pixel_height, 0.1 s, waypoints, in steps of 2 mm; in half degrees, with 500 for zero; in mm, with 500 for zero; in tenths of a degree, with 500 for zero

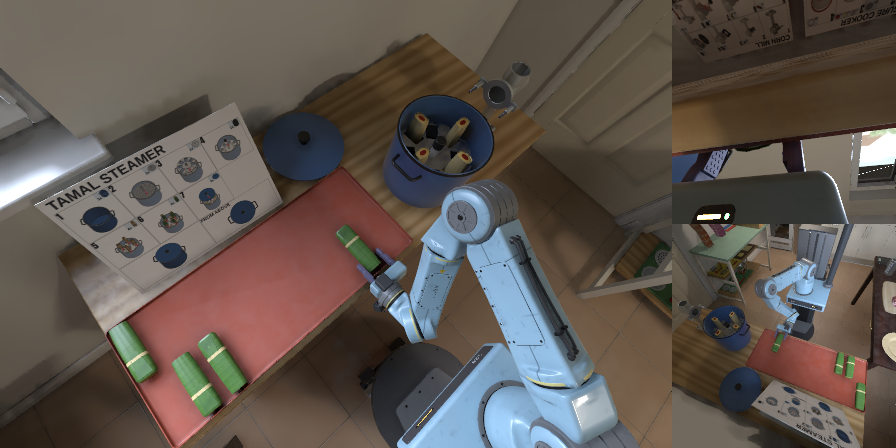R 138 814 202, -63 25 73, -76 0 -65, 57. Base. Camera 1655, 8 93 37, 100 -8 0

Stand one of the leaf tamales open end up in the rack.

R363265420513500511500 B499500500
